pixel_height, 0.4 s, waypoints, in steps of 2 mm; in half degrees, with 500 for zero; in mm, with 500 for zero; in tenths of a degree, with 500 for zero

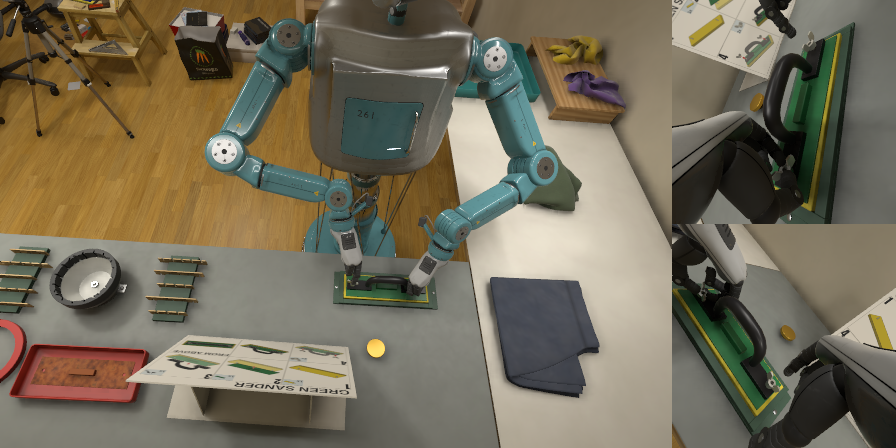R 91 927 436, 0 100 0, 25 0 -97, 55, tips 15 -1 124, 15 94 126, 7 44 74. L 293 977 398, 17 98 -6, 64 -7 76, 2, tips 19 -34 106, 18 -57 108, 6 -44 69. Base. Camera 1857, 5 85 52, 100 -6 0

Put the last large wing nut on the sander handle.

R348265465500500500499t501500500i500500500m500500500 L418286440500500500498t500491496i502512493m500500496 B500500500
